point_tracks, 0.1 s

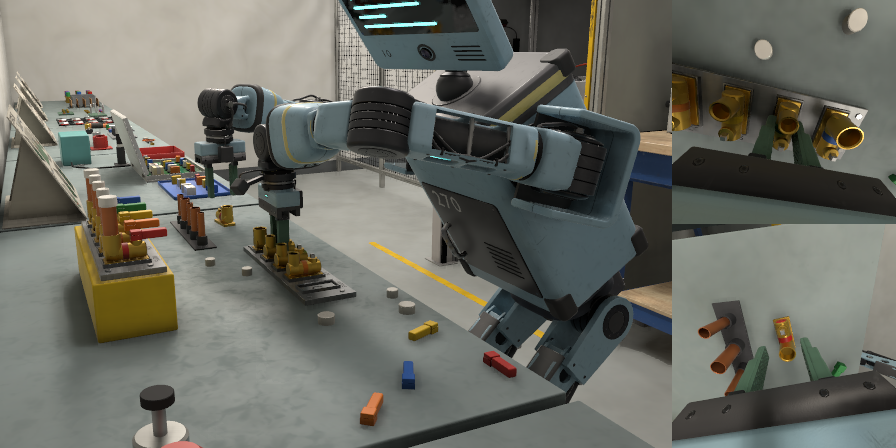R -273 -78 1636, 1 97 26, 86 -14 50, 45. L -109 46 1338, 1 97 25, -41 -22 88, 23. Base. Camera 408, -1 -97 -25
0: (218.7, 140.6, 1.605)
1: (208.4, 192.1, 1.619)
2: (233.9, 188.9, 1.652)
10: (277.1, 186.5, 1.308)
11: (275.6, 243.8, 1.357)
12: (283.0, 249.4, 1.319)
base: (0.000, 0.000, 0.000)

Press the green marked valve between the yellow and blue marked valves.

10: (277.6, 185.4, 1.307)
11: (278.0, 244.2, 1.346)
12: (281.5, 246.8, 1.329)
